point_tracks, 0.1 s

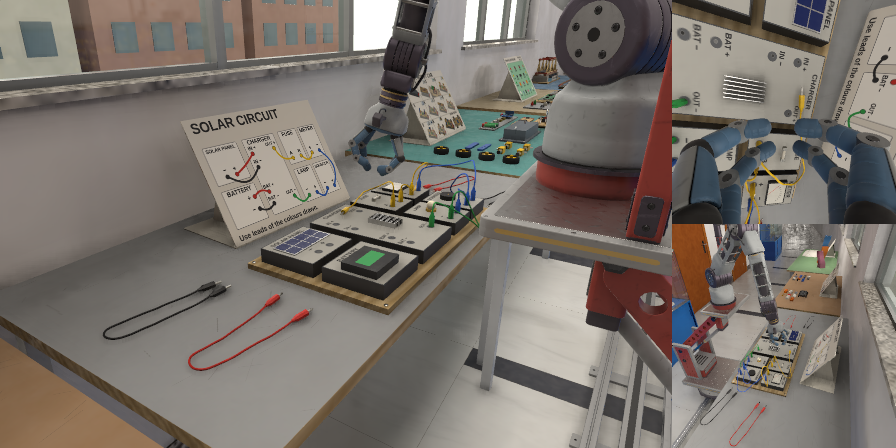R 86 -126 1116, -23 89 38, -91 -34 25, 22, tips 18 -20 131, 18 18 128, -18 18 147, -18 -18 146. Base. Camera 451, -1 -93 -37
0: (386.8, 116.7, 1.070)
1: (381.0, 170.8, 1.111)
2: (364.1, 165.0, 1.121)
3: (0.018, -0.020, 0.131)
4: (0.018, 0.018, 0.128)
5: (-0.018, 0.018, 0.147)
6: (-0.018, -0.018, 0.146)
base: (0.000, 0.000, 0.000)

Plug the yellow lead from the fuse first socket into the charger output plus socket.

0: (384.2, 114.5, 1.082)
1: (374.9, 168.8, 1.105)
2: (358.6, 162.5, 1.119)
3: (0.018, -0.020, 0.130)
4: (0.018, 0.017, 0.128)
